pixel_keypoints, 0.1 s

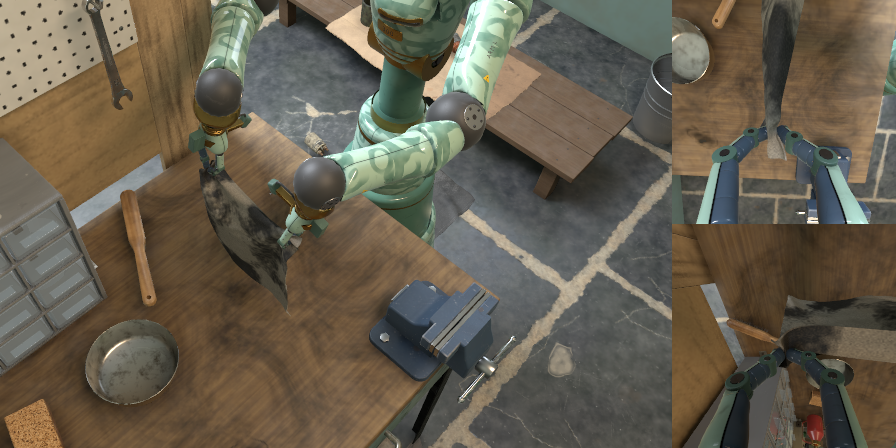R -205 -93 1078, -24 52 82, 65 71 -26, 0, tips 0 -4 97, 0 6 97. L -63 19 1007, -24 41 88, 68 -58 46, 0, tips 0 -1 95, 0 -12 95. Camera 1904, 6 -58 -81

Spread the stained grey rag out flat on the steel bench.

R379340500368404500377419499t500516491i500477487 L474465500t500486491i500522489
